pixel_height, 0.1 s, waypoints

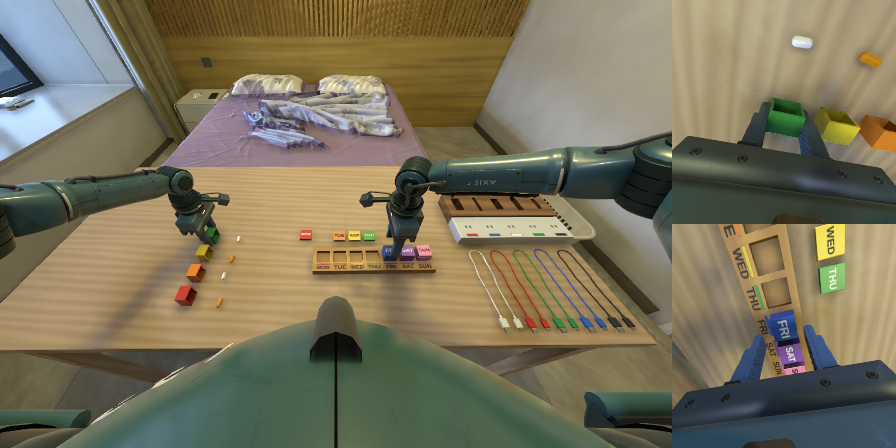R 149 467 355, -1 100 0, -1 0 100, 50. L -378 531 426, 1 100 0, 0 0 -100, 35. Base. Head 0 48. Camera 550, 0 74 67, 100 0 0

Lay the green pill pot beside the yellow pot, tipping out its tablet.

R391245068499500501500 L211236015500500501491 B500500500 E500499
